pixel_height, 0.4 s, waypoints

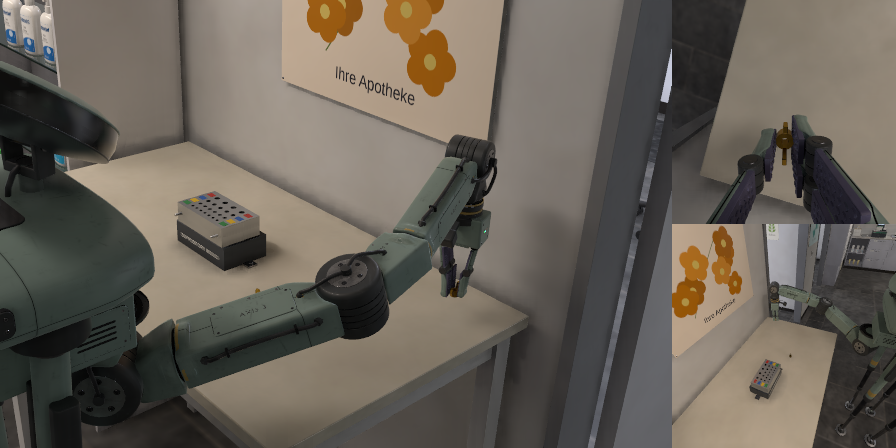R 243 766 1336, 0 100 0, -89 0 47, 13. Base. Camera 837, 2 44 90, 100 -4 0

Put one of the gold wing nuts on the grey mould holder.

R455284072500500500487 B471516500
